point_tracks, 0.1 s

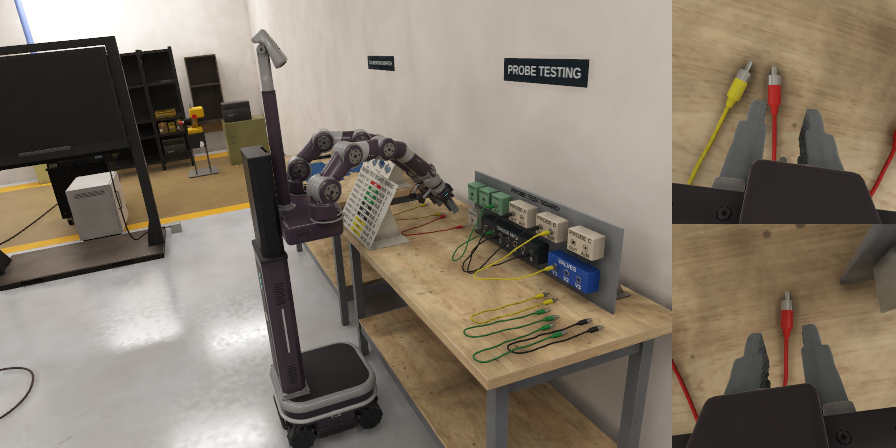R 516 -68 2184, 60 67 43, 31 31 -90, 28. L 476 -104 2321, 59 65 48, 40 29 -87, 28. Base. Camera 867, -10 -93 -35
0: (438.2, 188.5, 2.132)
1: (449.2, 206.1, 2.206)
2: (454.9, 209.2, 2.162)
10: (423.8, 183.1, 2.263)
11: (439.6, 202.0, 2.300)
12: (433.7, 199.5, 2.342)
base: (0.000, 0.000, 0.000)

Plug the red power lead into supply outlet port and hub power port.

0: (438.3, 195.4, 2.143)
1: (449.3, 212.5, 2.218)
2: (455.0, 215.7, 2.174)
10: (422.9, 187.1, 2.281)
11: (438.5, 205.8, 2.318)
12: (432.6, 203.2, 2.360)
